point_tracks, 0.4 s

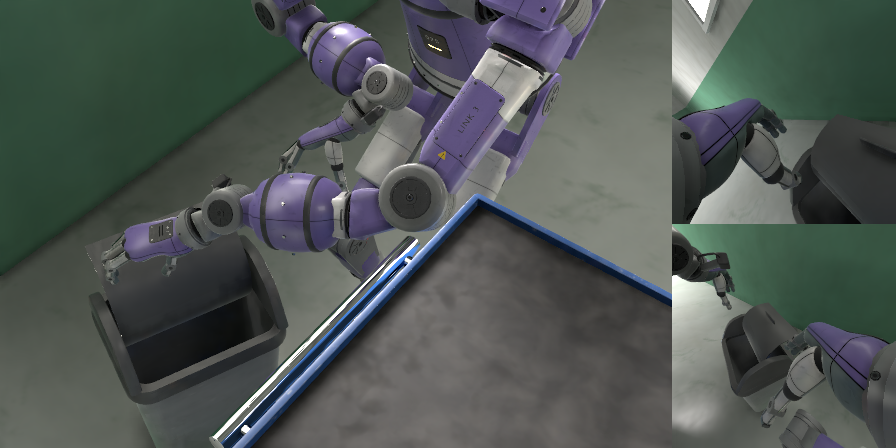R -40 -65 1495, -12 94 33, -96 -20 20, 96, tips 15 -12 123, 21 106 124, 4 106 126, -13 106 122. L -321 71 1377, -32 60 74, 94 10 33, 68, tips 15 -5 124, 21 -88 126, 4 -88 125, -13 -88 122. Camera 1686, 1 -68 -74
0: (320.6, 120.8, 1.456)
1: (343.9, 192.6, 1.483)
2: (282.0, 180.4, 1.507)
3: (0.015, -0.012, 0.123)
4: (0.021, 0.106, 0.124)
5: (0.004, 0.106, 0.126)
6: (-0.013, 0.106, 0.122)
10: (151.7, 222.9, 1.289)
11: (166.9, 268.5, 1.391)
12: (112.7, 264.2, 1.362)
13: (0.015, -0.005, 0.124)
14: (0.021, -0.088, 0.126)
15: (0.004, -0.088, 0.125)
16: (-0.013, -0.088, 0.122)

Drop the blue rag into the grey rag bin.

0: (320.5, 120.9, 1.456)
1: (343.9, 192.7, 1.483)
2: (282.0, 180.6, 1.507)
5: (0.004, 0.107, 0.125)
6: (-0.013, 0.107, 0.122)
10: (147.3, 219.3, 1.281)
11: (163.4, 264.5, 1.385)
12: (108.6, 261.5, 1.355)
14: (0.021, -0.088, 0.125)
